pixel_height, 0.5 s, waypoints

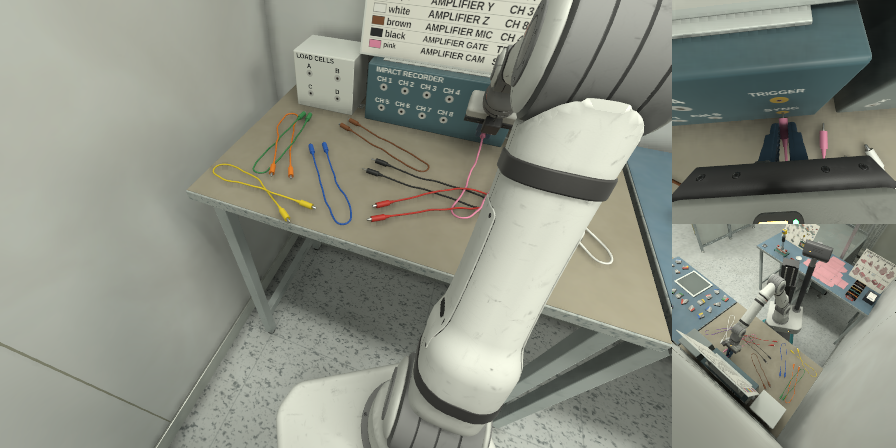R 350 424 653, 20 85 50, 93 0 -37, 11. Base. Head -10 49. Camera 475, 0 76 65, 100 0 0

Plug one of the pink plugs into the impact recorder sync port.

R483128049500500500489 B500500500 E501500
